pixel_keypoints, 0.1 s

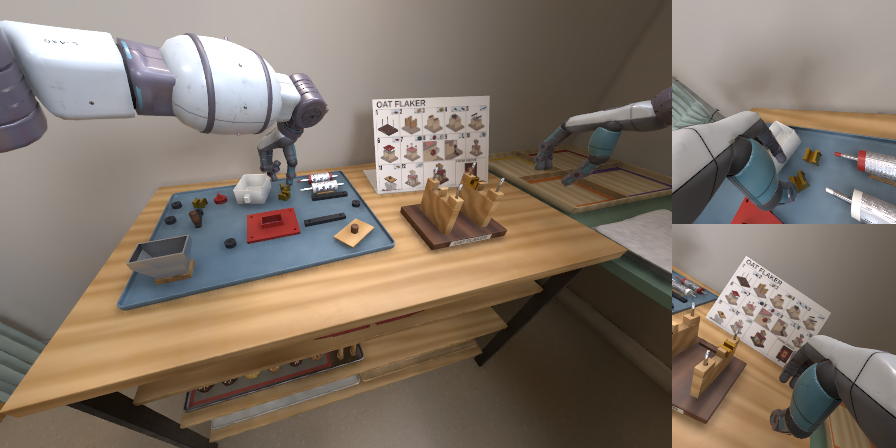R 530 -129 538, -5 72 69, -21 -68 70, 47, tips 21 25 153, 30 91 154, 6 92 154. L -170 -142 692, 0 78 62, 91 26 -32, 20, tips 21 -30 153, 22 -86 155, 9 -55 93. Camera 401, 0 -78 -62

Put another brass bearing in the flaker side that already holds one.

R761341500730429505707409495t500499500m500499500 L439374506449434508441431503t500499500i500501500m499500500
